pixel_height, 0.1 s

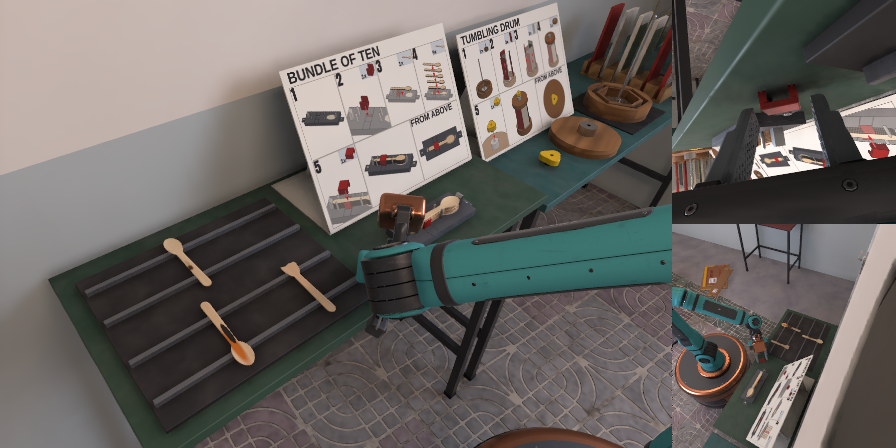R 121 603 597, 10 64 76, -99 1 13, 43. Camera 618, 3 65 76, 100 -4 0

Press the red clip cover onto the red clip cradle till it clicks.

R391263013
